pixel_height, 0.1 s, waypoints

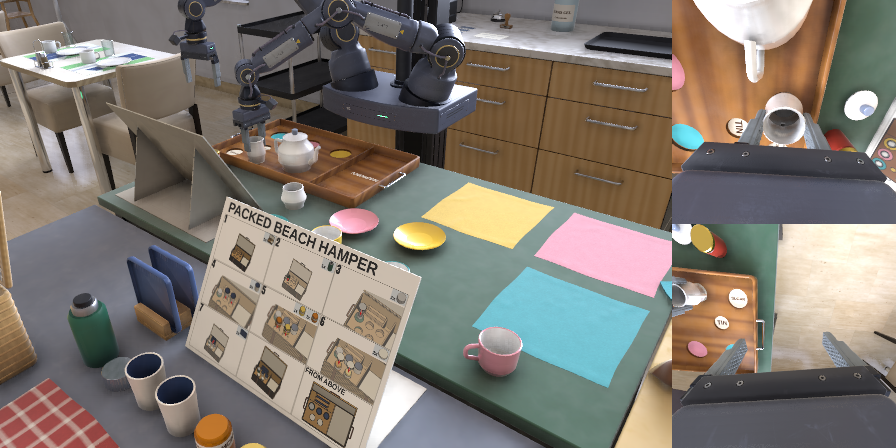R -450 489 1767, 0 100 -1, -87 0 49, 110. L -273 644 1585, 0 100 0, -64 0 -77, 51. Base. Camera 711, -2 51 86, 100 3 0

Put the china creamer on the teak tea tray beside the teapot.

R202079222499500501500 L254146061500500500490 B500500500
